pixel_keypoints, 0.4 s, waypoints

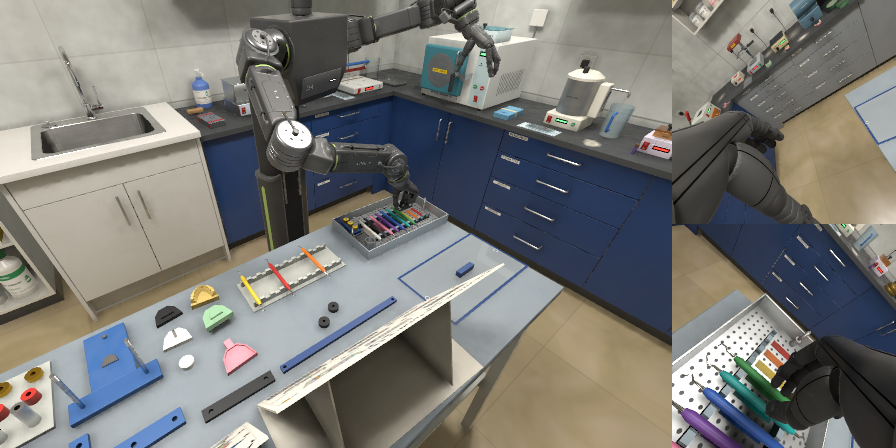R 205 -57 1053, -11 85 52, 81 -23 54, 12, tips 12 27 104, 20 52 105, 5 51 105, -9 35 50, -19 35 45. L 395 -438 934, 0 80 60, -80 -36 48, 81, tips 13 10 103, 18 -89 104, 3 -90 105, -11 -90 102, -24 -88 86. Base. Camera 647, 0 -80 -60

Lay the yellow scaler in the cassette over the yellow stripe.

R527441400516498403526493410t500500500i500500500m500501501r500500504l501499504 L647198499619268499654274499 B500500500
